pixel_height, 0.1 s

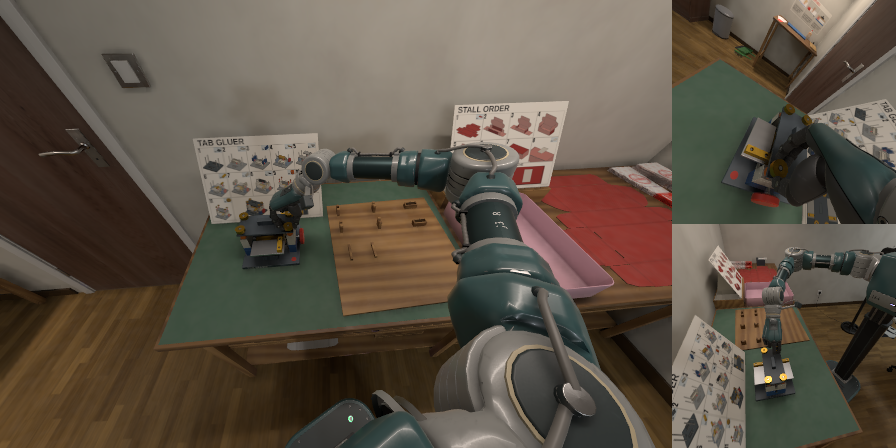R -144 490 450, -1 100 0, -100 -1 8, 18, tips 14 29 124, 24 62 126, 6 60 125, -10 43 56, -22 42 51. Base. Head -30 47. Camera 623, 0 73 68, 100 0 0

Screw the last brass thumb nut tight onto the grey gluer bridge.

R287224134500500500487t501503499i500498499m500498499r499500500l501499501
